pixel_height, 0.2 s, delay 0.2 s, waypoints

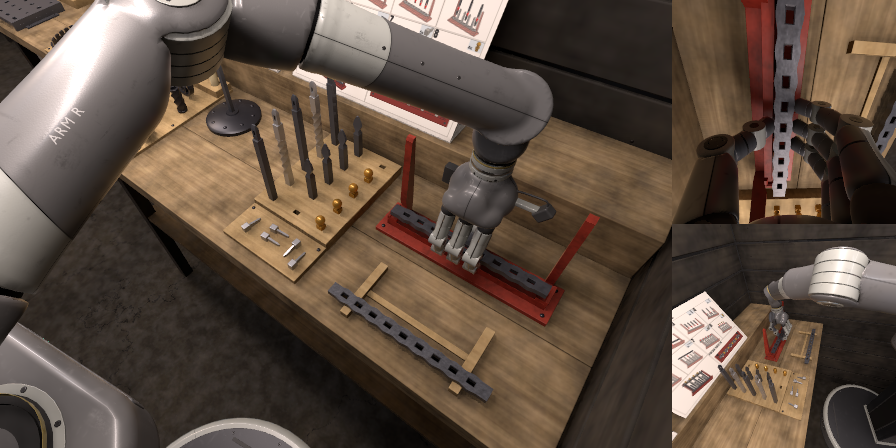R 189 608 420, -3 100 -5, -62 -6 -78, 20, tips 0 -24 175, 30 20 177, 0 20 178, -30 20 178. Base. Camera 668, -5 79 62, 100 6 0

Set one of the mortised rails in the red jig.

R466242060501501501485t500521491i500488496m500488496r500489496 B500500500
